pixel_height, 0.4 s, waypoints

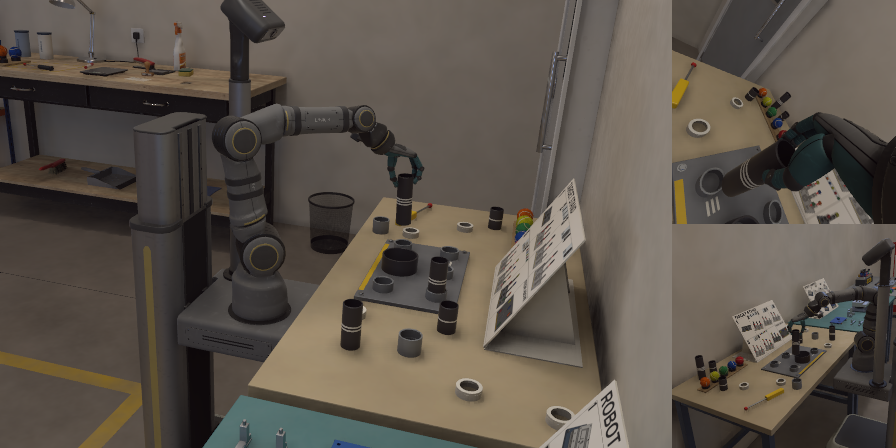R 202 490 1616, 19 98 6, 93 -20 30, 34, tips 13 14 104, 18 60 105, 3 60 105. Base. Camera 701, 2 36 93, 100 -5 0

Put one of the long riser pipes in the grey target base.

R407189179501489499485t501517497i500490498m500494498 B500500500
